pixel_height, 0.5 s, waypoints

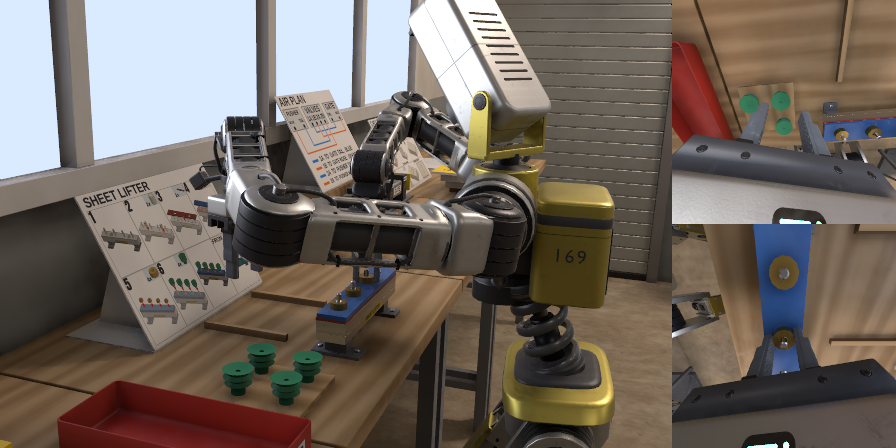R 66 424 1340, 0 100 0, -99 0 13, 28. L -140 346 1122, 0 100 0, 63 0 77, 43. Base. Camera 526, 0 24 97, 100 -2 0

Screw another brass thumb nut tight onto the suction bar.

R365274102500632500488 L244266180 B500500500
